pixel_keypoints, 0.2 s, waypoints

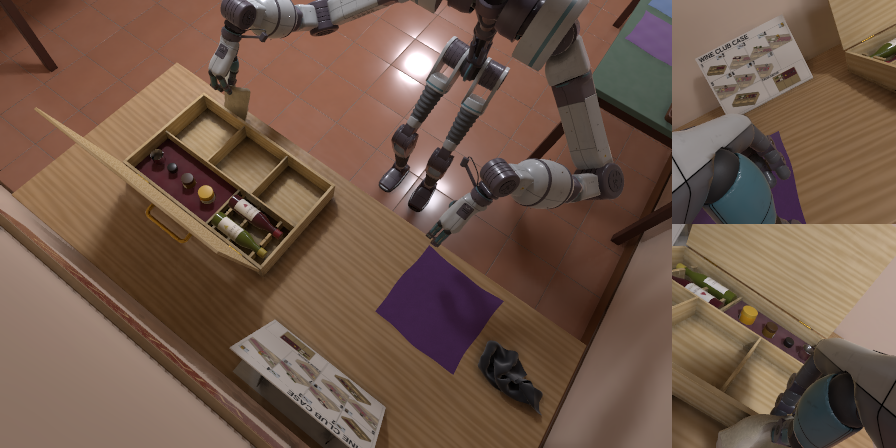R -368 -467 1495, -7 40 91, -60 71 -36, 0, tips 22 47 154, 31 65 155, 5 64 155. L 320 12 1362, -18 31 93, 60 -71 36, 50, tips 21 -23 153, 30 -93 155, 6 -93 154. Base. Camera 2197, 8 -40 -91

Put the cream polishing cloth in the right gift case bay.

R378271498388304500384309501t501517494i498488496m501495497 L618485500606494499596515501t500500500i500500500m500500500 B500500500
